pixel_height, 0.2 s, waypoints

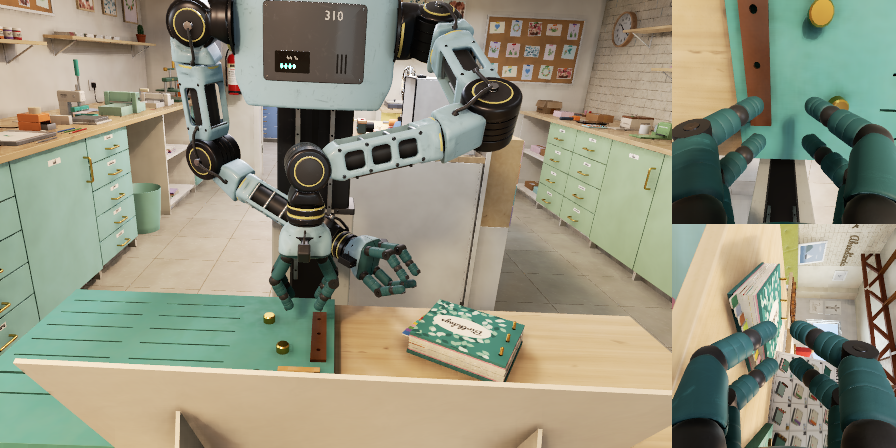R 144 371 763, 73 12 -67, 10 -99 -7, 9, tips 18 -13 131, 19 13 131, -19 13 131, -19 -13 131. L -37 372 682, 0 100 0, -100 0 -3, 32, tips 18 24 131, 19 -24 131, -19 -24 131, -19 24 131. Base. Camera 441, 1 33 94, 100 -4 0

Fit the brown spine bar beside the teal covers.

R405278069500500500501t500500500i500500500m500500500r500500500 L310304067500500501501t500500500i500499500m500499500r500501500 B500500500
